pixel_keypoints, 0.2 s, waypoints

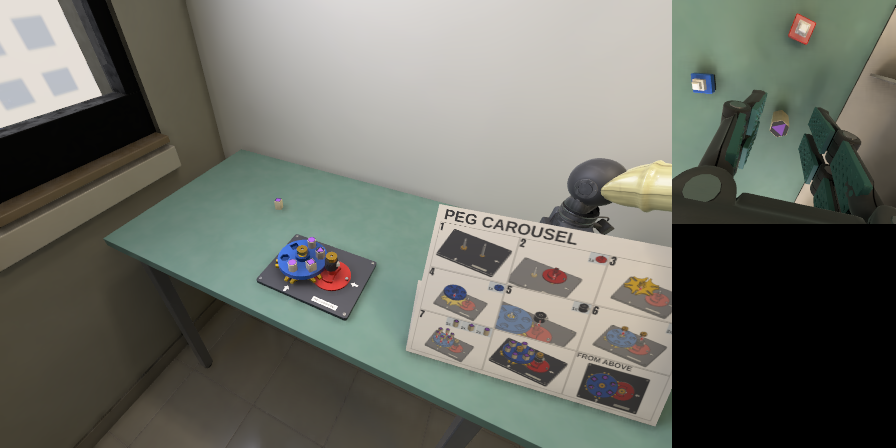R 475 101 725, 0 77 64, -29 61 -74, 46. Base. Head -3 41. Camera 612, 0 -76 -65

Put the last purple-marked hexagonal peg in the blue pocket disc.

R728509508701554502706581512 B500500500
